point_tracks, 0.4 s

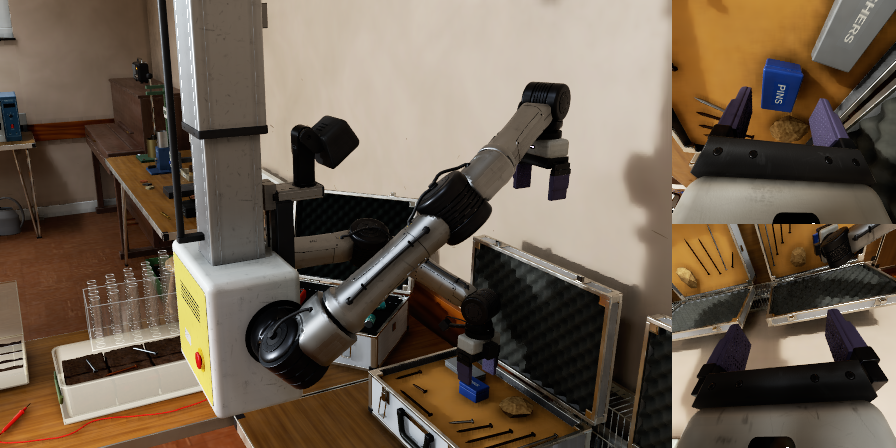R 409 -73 1398, 1 95 30, -42 -27 87, 94. L 343 360 1685, 1 95 30, 83 -17 53, 72. Camera 1014, -1 -95 -30
0: (542.8, 127.4, 1.362)
1: (558.0, 193.2, 1.348)
2: (519.6, 180.6, 1.447)
10: (478.8, 326.4, 1.649)
11: (489.6, 366.0, 1.709)
12: (462.3, 376.9, 1.660)

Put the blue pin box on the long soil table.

10: (476.8, 340.0, 1.660)
11: (487.7, 378.9, 1.720)
12: (460.5, 390.1, 1.671)
